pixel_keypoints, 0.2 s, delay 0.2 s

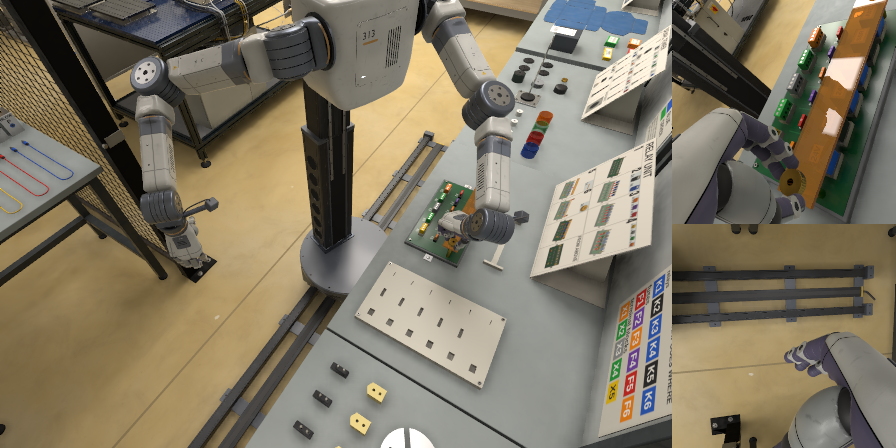R -387 45 1015, -19 -7 98, 22 97 12, 96, tips 15 -12 123, 21 106 124, 4 106 125, -13 107 122, -28 104 102. L 327 46 1011, 2 63 78, 29 74 -61, 20, tips 14 -28 125, 24 -64 126, 6 -63 126, -10 -43 56, -22 -42 51. Base. Camera 910, -2 -63 -78

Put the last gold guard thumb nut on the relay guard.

R353531500t500500500 L627482501626528507605520495t501507500i500491499m500490500r500501504l500501503
